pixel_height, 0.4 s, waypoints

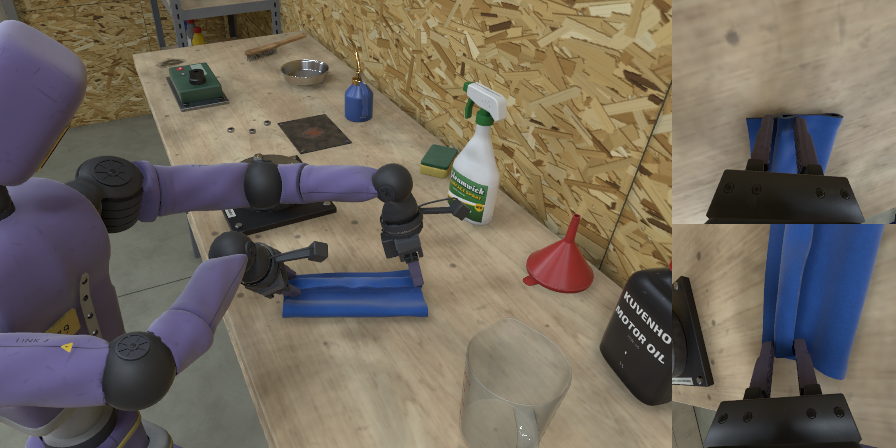R -80 628 666, 39 78 49, 26 41 -87, 22. L 134 628 688, 27 95 -12, 2 -13 -99, 22. Camera 659, 0 60 80, 100 1 0

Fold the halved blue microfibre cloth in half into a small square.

R290280036500500500500 L415269038500501500500
